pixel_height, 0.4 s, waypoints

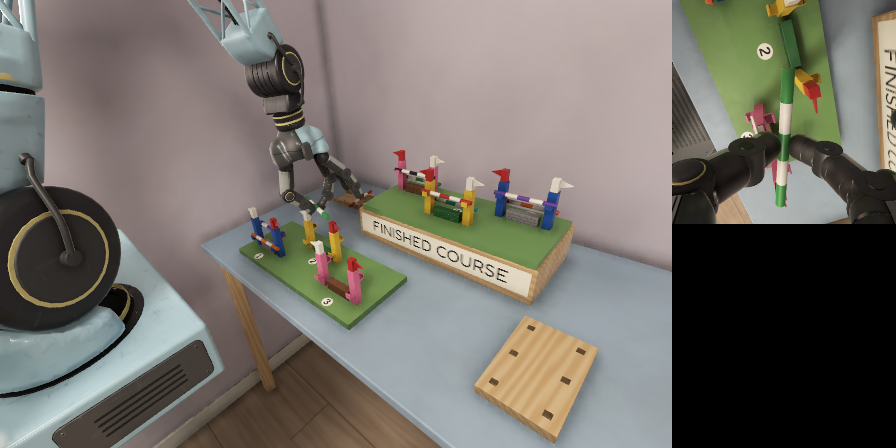R -86 330 682, 12 99 3, 90 -12 43, 4, tips 0 -15 175, 30 95 176, 0 13 178, -30 94 176. Base. Camera 544, -6 50 87, 99 12 0

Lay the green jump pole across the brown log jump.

R316245156498472500496t500510496i500500500m500485494r500500500 B500500500
